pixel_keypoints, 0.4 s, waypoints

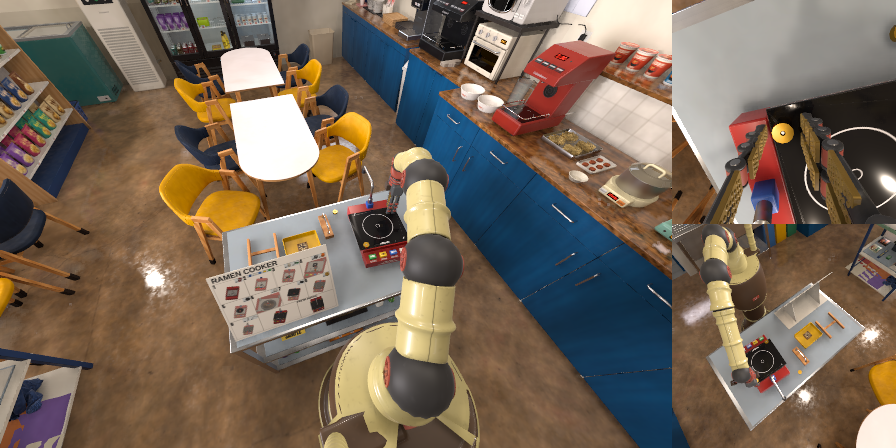R 273 -89 1209, 0 60 80, 5 80 -60, 43. Base. Head -19 53. Camera 1015, 0 -60 -80

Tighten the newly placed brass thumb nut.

R557447499549470489556474510 B500500500
